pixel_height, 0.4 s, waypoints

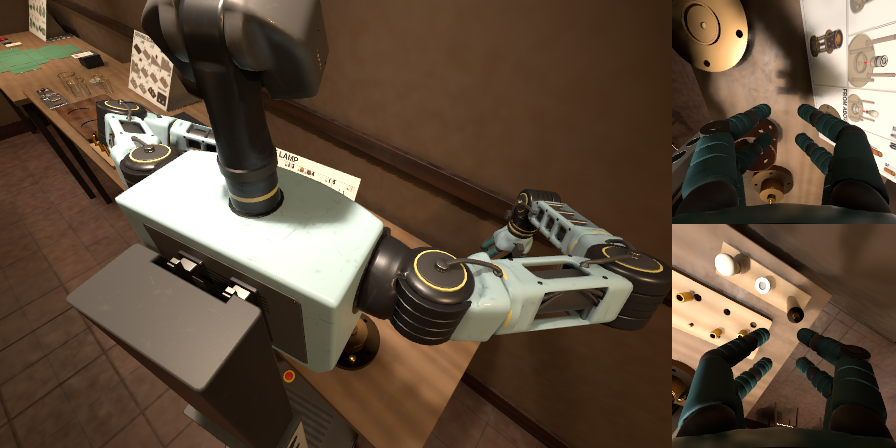R 461 683 510, -1 100 0, 98 1 -19, 27, tips 19 -22 131, 19 21 130, -19 22 130, -19 -22 130. L -176 666 655, 0 100 0, 71 0 71, 27, tips 19 22 131, 19 -21 131, -19 -21 131, -19 21 131. Base. Camera 857, 2 72 69, 100 -2 0

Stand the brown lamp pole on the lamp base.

R501260177500499498507t500497501i500504501m500504501r500496501 L272217191500500500501t500500500i500500500m500500500r500500500 B500500500
